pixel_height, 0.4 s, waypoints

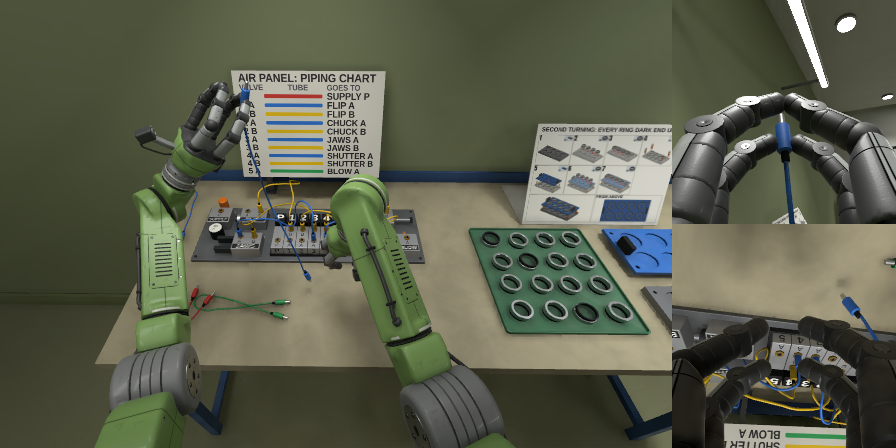R 22 582 463, -6 94 34, -98 0 -18, 21, tips 19 -19 147, 18 18 147, -18 19 146, -18 -19 147. L -164 233 502, 65 -73 22, 38 6 -92, 0, tips 18 6 146, 18 -6 146, -18 -12 146, -18 13 146. Base. Head 0 46. Camera 741, 0 72 70, 100 0 0

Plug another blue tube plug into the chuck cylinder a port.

R345255159500500500499t500501500i500500500m500500500r500501500 L232101503500500502501t500498499i500505498m500507498r500493497 B500500500 E500503
